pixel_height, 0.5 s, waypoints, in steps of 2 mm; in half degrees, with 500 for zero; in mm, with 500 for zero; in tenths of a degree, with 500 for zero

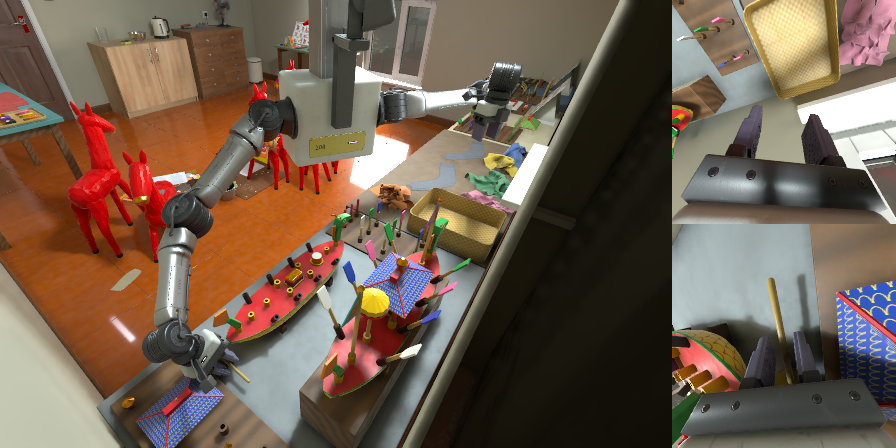R -239 777 413, 55 82 18, -52 50 -69, 25. L 491 382 973, 0 100 0, 92 0 40, 50. Base. Camera 1552, 3 62 79, 100 -4 0

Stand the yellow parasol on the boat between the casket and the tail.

R227362386500500500500 L484134585 B500500500
